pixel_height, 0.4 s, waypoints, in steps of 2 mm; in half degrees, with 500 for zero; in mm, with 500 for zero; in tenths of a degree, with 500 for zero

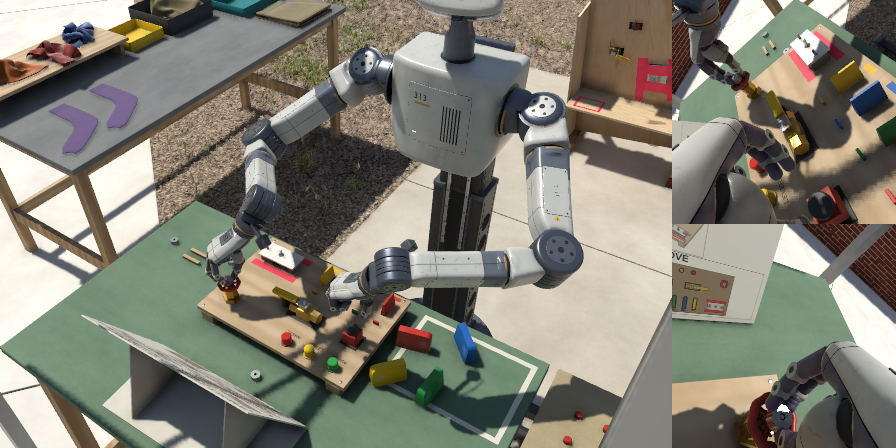R -288 1056 1033, 0 100 -1, -96 0 -28, 11, tips 5 34 122, 25 56 124, 6 65 127, -10 42 57, -22 41 52. L 8 1022 897, -1 100 1, 82 1 -57, 41, tips 15 -19 124, 24 -75 126, 7 -74 125, -10 -40 66, -22 -39 60. Base. Camera 2013, -2 65 76, 100 3 0

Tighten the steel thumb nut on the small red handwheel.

R228277479500500500531t508485502i499521501m500512499r500499503l501498503 L351308496500500501501t500500500i500500500m500500500r500500500l500500500 B500500500
